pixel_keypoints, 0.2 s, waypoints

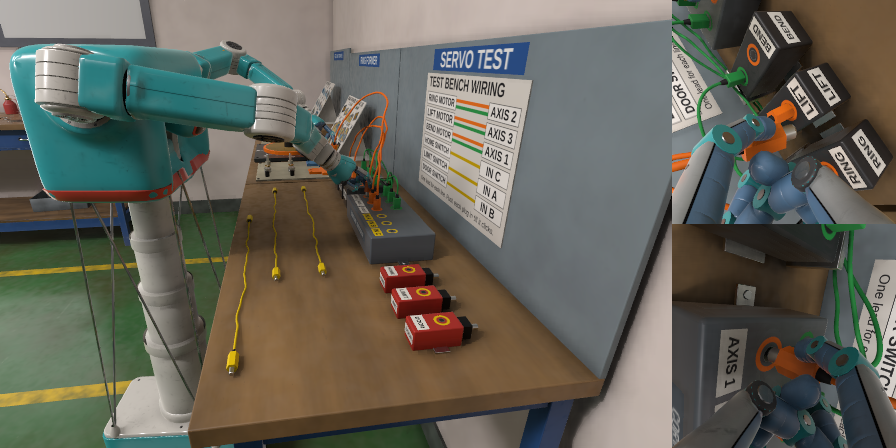R 79 -106 1110, 68 48 55, 72 -29 -63, 0, tips 0 26 78, 19 0 126, 0 20 126, 16 0 92. L -25 -257 1307, 58 81 -10, -81 58 -1, 0, tips 0 -26 79, 17 0 126, 0 -19 126, 14 0 92. Base. Camera 1256, 0 -92 -39

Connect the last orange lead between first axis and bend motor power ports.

R498409499t500497506i490500496m500487495r505500490 L472345500t500502506i486500494m500514494r503500492
